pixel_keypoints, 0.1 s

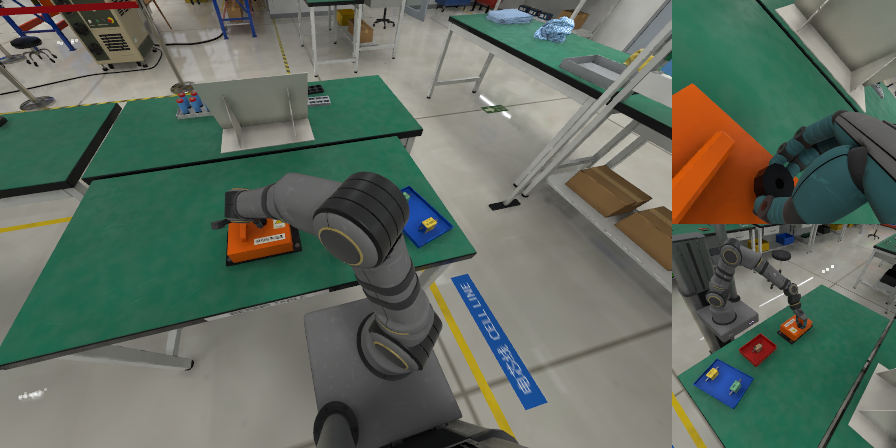R -229 -10 682, 0 59 81, -17 -80 58, 24, tips 13 22 104, 19 57 105, 4 58 105. Base. Head -14 54. Camera 622, 0 -58 -81

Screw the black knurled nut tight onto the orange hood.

R412451500421498509428487494t504524491i498484495m500491497 B500500500 E500500
